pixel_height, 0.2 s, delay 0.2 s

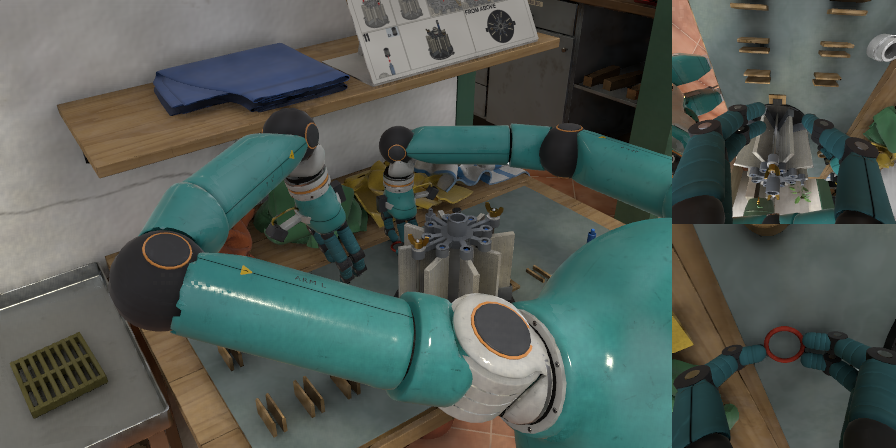R 85 739 1075, 0 100 0, 36 0 -93, 35, tips 0 -27 129, 12 26 130, -12 24 130. L -29 556 778, 22 97 13, -51 0 86, 40, tips 0 29 146, 12 -28 146, -12 -28 146. Base. Camera 753, -3 53 85, 100 6 0

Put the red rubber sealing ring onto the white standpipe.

R399241030500500500485t500502499i500497499m500498500 L339262197t500500500i500500500m500500500
